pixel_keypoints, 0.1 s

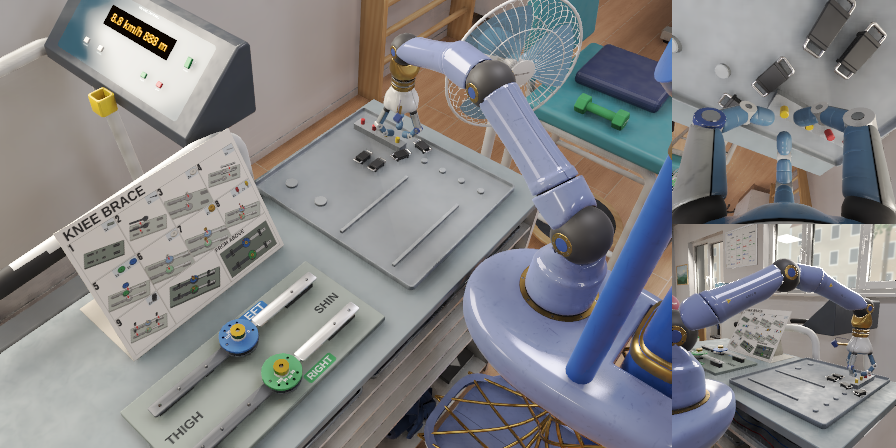R 165 -239 1740, -1 70 72, -76 -47 45, 24, tips 0 -20 133, 17 10 132, -17 10 133. Base. Camera 1138, 1 -69 -72

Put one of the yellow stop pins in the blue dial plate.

R564308502567369503555361501t500500500i500500500m500500500 B500500500
